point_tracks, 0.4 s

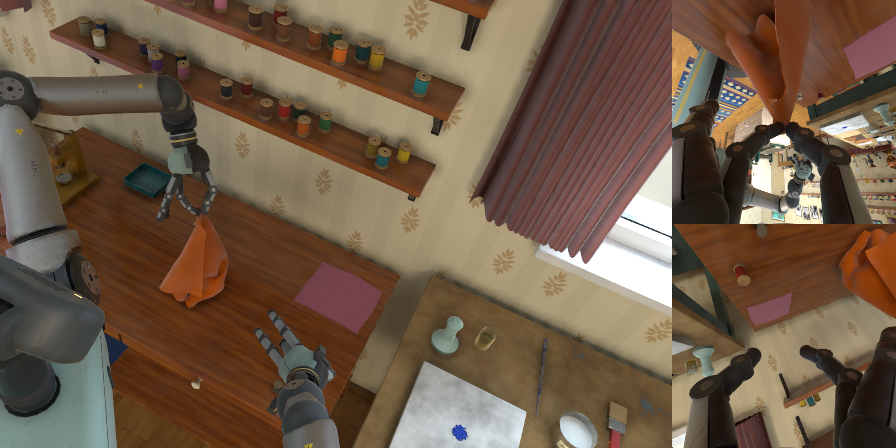R -59 256 1092, -1 -14 99, -80 -59 -9, 45, tips 0 -36 145, 23 102 130, 0 26 146, -23 102 130. L -318 -37 1251, 16 96 25, 95 -21 22, 0, tips 0 10 146, 23 -79 145, 0 -7 148, -23 -89 140. Camera 2016, 15 -68 -72
0: (303.1, 373.7, 0.973)
1: (318.7, 358.2, 1.095)
2: (293.0, 340.2, 1.089)
3: (0.000, -0.036, 0.145)
4: (0.023, 0.102, 0.130)
5: (0.000, 0.026, 0.146)
6: (-0.023, 0.102, 0.130)
10: (186.9, 156.1, 1.220)
11: (202.8, 206.1, 1.253)
12: (194.2, 207.9, 1.248)
13: (0.000, 0.010, 0.146)
14: (0.023, -0.079, 0.145)
15: (0.000, -0.007, 0.148)
16: (-0.023, -0.089, 0.140)

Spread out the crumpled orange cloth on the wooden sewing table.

0: (298.0, 387.7, 0.985)
1: (311.6, 355.7, 1.104)
2: (283.7, 344.2, 1.089)
3: (0.000, -0.032, 0.145)
5: (0.000, 0.030, 0.146)
10: (198.2, 137.8, 1.172)
11: (215.6, 190.5, 1.180)
12: (206.6, 192.4, 1.173)
13: (0.000, -0.004, 0.140)
14: (0.023, -0.078, 0.145)
15: (0.000, 0.014, 0.138)
